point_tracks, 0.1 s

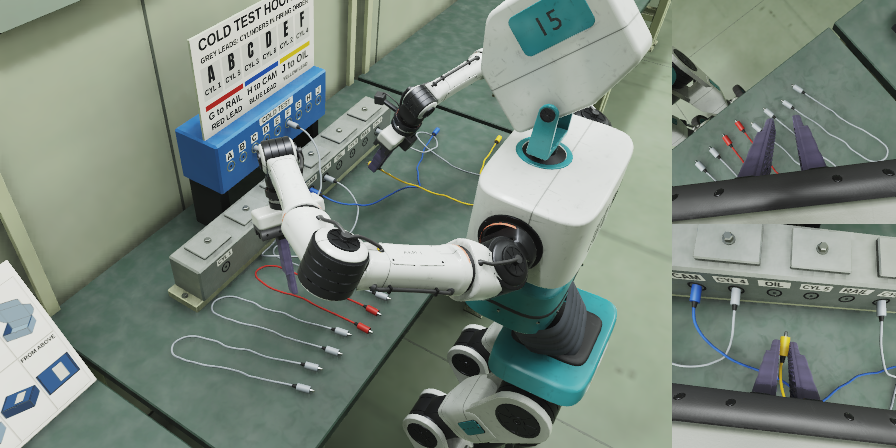R 106 -157 1644, -34 48 81, 62 -53 57, 13. L -66 114 1203, 14 91 39, -90 28 -33, 27. Base. Camera 1103, 1 -73 -68
0: (394.0, 136.5, 1.546)
1: (371.4, 166.4, 1.634)
2: (378.8, 160.4, 1.653)
10: (290.3, 225.7, 1.157)
11: (289.6, 286.1, 1.196)
12: (312.2, 278.4, 1.211)
base: (0.000, 0.000, 0.000)

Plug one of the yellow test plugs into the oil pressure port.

0: (379.3, 139.8, 1.566)
1: (358.4, 168.7, 1.655)
2: (362.5, 164.9, 1.667)
10: (290.4, 226.0, 1.158)
11: (289.8, 286.4, 1.196)
12: (312.3, 278.7, 1.212)
